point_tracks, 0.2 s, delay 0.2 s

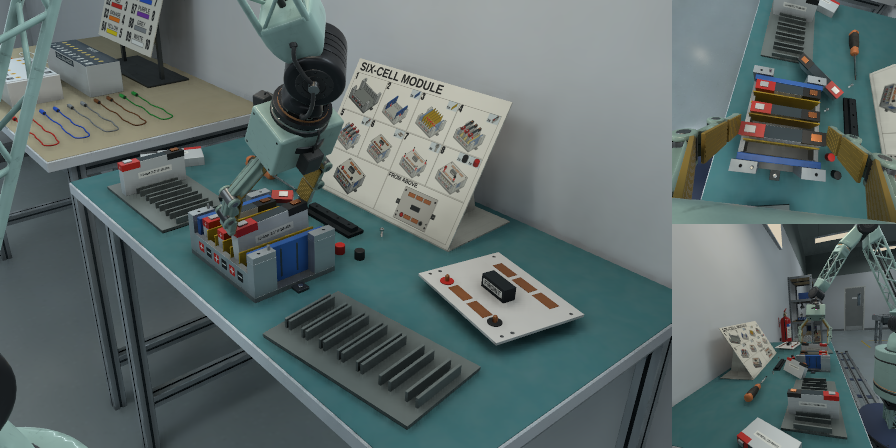R -118 -26 1222, -27 57 78, 78 -35 53, 147. Camera 668, 0 -89 -46
0: (281.5, 164.1, 1.129)
1: (225.6, 224.8, 1.178)
2: (305.4, 192.3, 1.266)

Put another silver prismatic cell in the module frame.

0: (287.2, 167.1, 1.139)
1: (232.5, 224.3, 1.187)
2: (303.9, 199.4, 1.271)
